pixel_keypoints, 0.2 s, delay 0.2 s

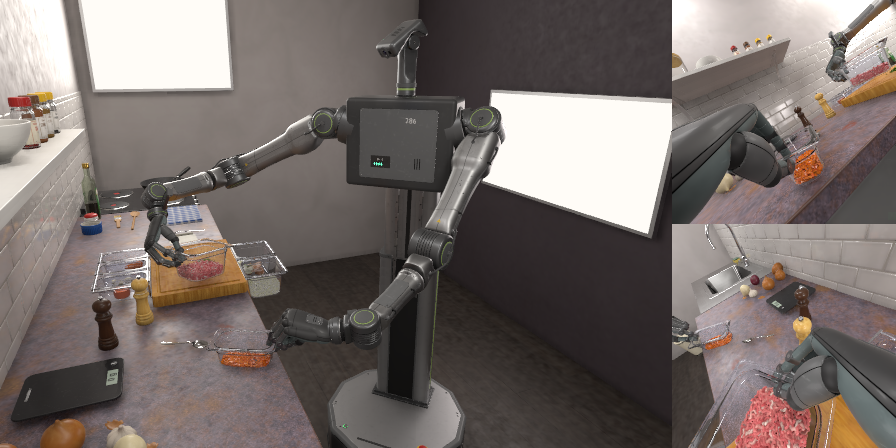R -502 112 1464, 70 71 7, -46 53 -71, 0, tips 18 45 148, 28 60 149, 5 62 148, -15 61 145, -33 60 130. L -158 306 1165, -70 63 33, 71 68 18, 0, tips 19 -45 147, 20 -65 149, 7 -53 74, -12 -51 67, -26 -50 60. Camera 722, 0 -95 -32

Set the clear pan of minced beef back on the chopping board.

R318502548342542532337546534t504536484i496485494m500493497r501492497l500501500 L469637500440681500435673500t502491497i502511496m500501501r500501500l501501500
